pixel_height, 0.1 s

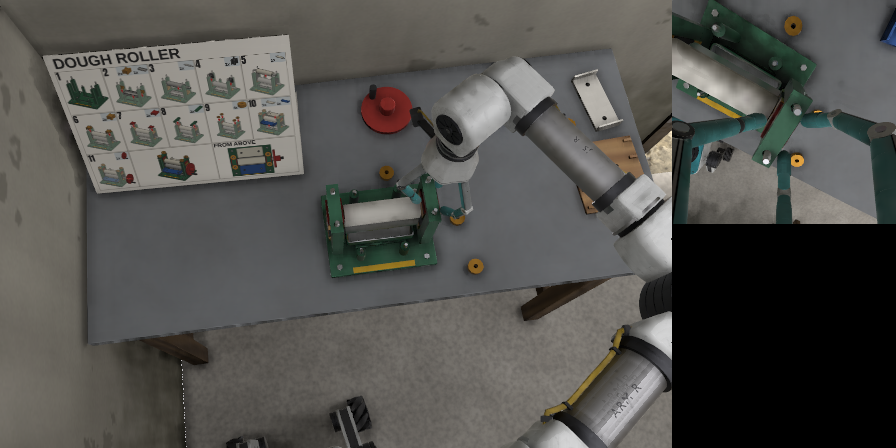R 168 1018 387, -1 100 -2, 99 1 13, 41, tips 0 -27 200, 23 13 199, -23 14 200. Base. Camera 1179, 0 95 31, 100 0 0

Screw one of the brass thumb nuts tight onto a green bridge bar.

R434194174500500500502t500499500i501501500m498501500 B500500500
